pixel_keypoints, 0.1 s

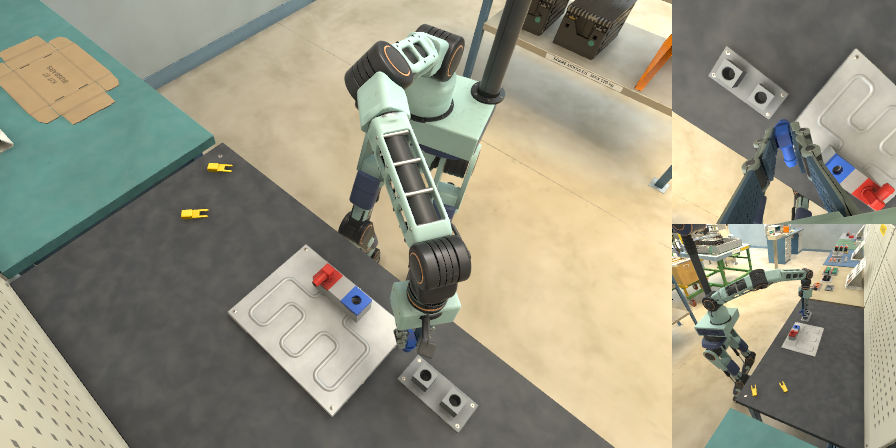R 140 212 862, -1 57 82, -99 14 -10, 21. Base. Camera 955, 0 -57 -82

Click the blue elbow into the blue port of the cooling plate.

R576617506571654506563660505 B500500500
